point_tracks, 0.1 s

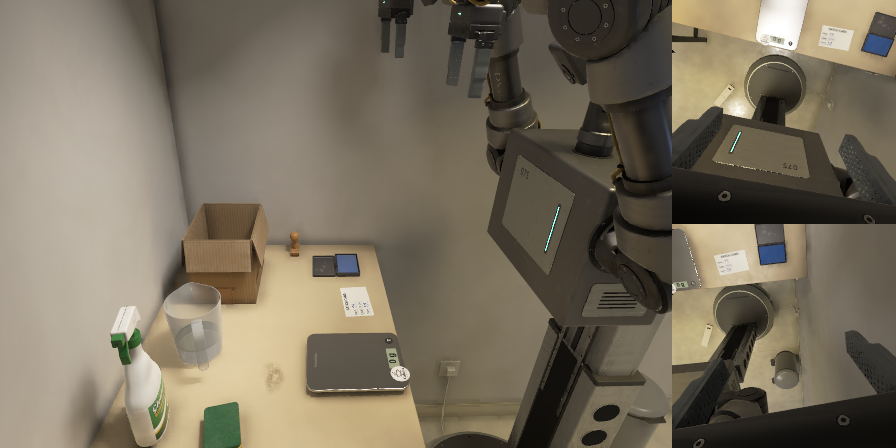R 140 -436 1031, 2 88 48, -17 -47 87, 110. L 219 -241 707, -3 88 47, -5 -47 88, 110. Camera 1623, 3 -88 -47
0: (393.1, -5.8, 0.974)
1: (399.0, 51.8, 0.975)
2: (383.8, 46.6, 1.087)
10: (475.4, 3.8, 0.651)
11: (450.9, 77.0, 0.764)
12: (475.5, 89.8, 0.650)

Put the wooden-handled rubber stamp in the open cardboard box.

0: (377.0, -2.2, 0.977)
1: (392.2, 54.3, 0.988)
2: (368.1, 49.2, 1.090)
10: (474.3, 3.9, 0.651)
11: (450.1, 77.1, 0.765)
12: (474.6, 89.9, 0.650)
